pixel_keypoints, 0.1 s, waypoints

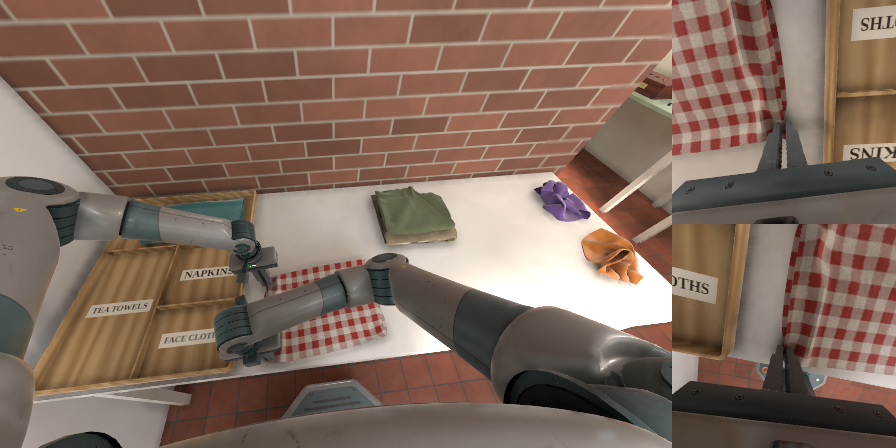R -192 368 678, 3 63 78, 98 -17 10, 5. L -236 194 821, 3 62 78, -98 17 -10, 8. Base. Head -7 51. Camera 1576, 0 -63 -77

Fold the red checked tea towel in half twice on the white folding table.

R419675484428693486434691485 L419554483427581485432580484 B501500500
